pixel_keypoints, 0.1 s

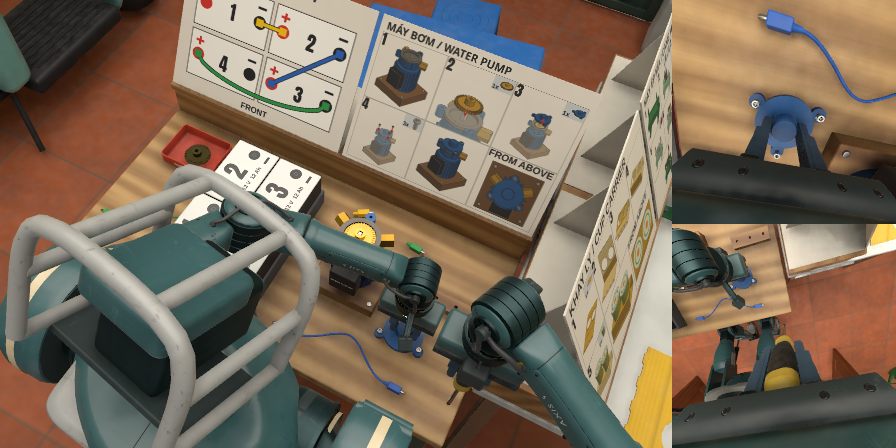R 178 204 864, -3 52 85, 88 41 -22, 29. L 132 201 1223, -3 53 85, -89 -40 22, 34. Base. Camera 1163, 3 -52 -85

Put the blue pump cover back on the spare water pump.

R650674500623717496636728503 L576612495563648493572656499 B500500500
